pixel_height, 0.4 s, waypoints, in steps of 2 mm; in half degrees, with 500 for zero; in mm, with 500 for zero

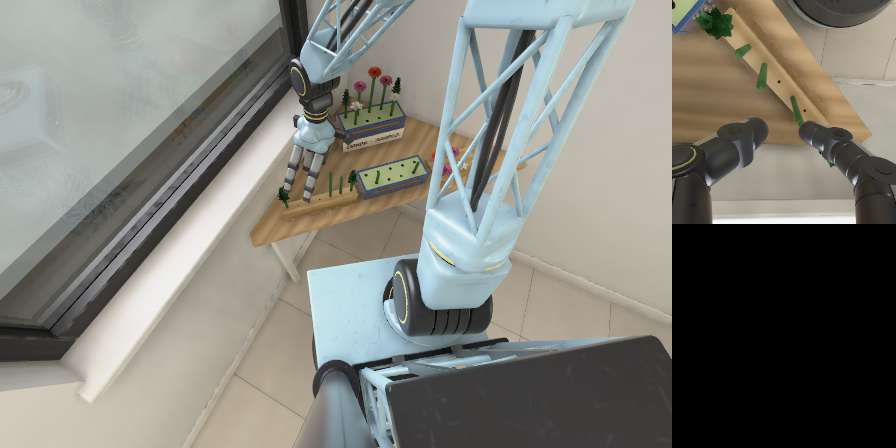R -53 647 502, -3 100 -7, -43 -7 -90, 26, tips 0 -26 175, 30 124 157, 0 23 178, -30 125 157. Camera 1667, 0 90 43, 100 0 0

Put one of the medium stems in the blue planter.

R304176489500500501501i500501500m500500500r500500500
